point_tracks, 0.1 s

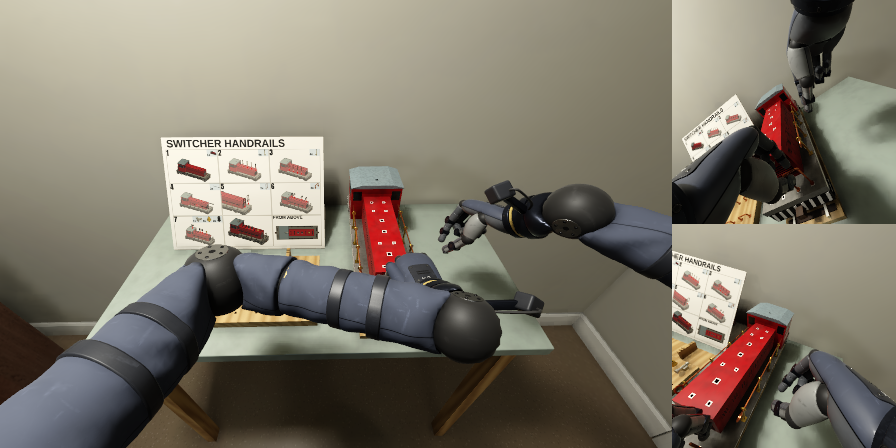R 220 36 566, -42 66 62, -2 -69 72, 4, tips 15 32 125, 16 60 125, 6 43 74, -10 40 66, -21 39 59. L 140 122 528, 0 52 85, 12 85 -51, 2, tips 15 -34 125, 16 -60 126, 6 -43 74, -10 -41 65, -21 -39 59. Base. Camera 1374, 0 -76 -65
0: (490.8, 197.9, 0.492)
1: (446.8, 245.4, 0.557)
2: (443.2, 236.5, 0.575)
3: (0.015, 0.032, 0.125)
4: (0.016, 0.060, 0.125)
5: (0.006, 0.043, 0.074)
6: (-0.010, 0.040, 0.066)
7: (-0.021, 0.039, 0.059)
10: (427.9, 262.6, 0.426)
11: (411.3, 294.1, 0.523)
12: (408.2, 282.5, 0.534)
13: (0.015, -0.034, 0.125)
14: (0.016, -0.060, 0.126)
15: (0.006, -0.043, 0.074)
16: (-0.010, -0.041, 0.065)
17: (-0.021, -0.039, 0.059)
base: (0.000, 0.000, 0.000)

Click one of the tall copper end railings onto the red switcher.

0: (490.7, 197.9, 0.492)
1: (446.8, 245.4, 0.557)
2: (443.1, 236.5, 0.575)
3: (0.015, 0.032, 0.124)
4: (0.015, 0.060, 0.125)
5: (0.006, 0.044, 0.074)
6: (-0.010, 0.040, 0.067)
10: (427.9, 255.6, 0.426)
11: (411.8, 292.1, 0.519)
12: (408.9, 280.7, 0.531)
13: (0.014, -0.034, 0.125)
14: (0.015, -0.060, 0.125)
15: (0.006, -0.044, 0.074)
16: (-0.010, -0.040, 0.066)
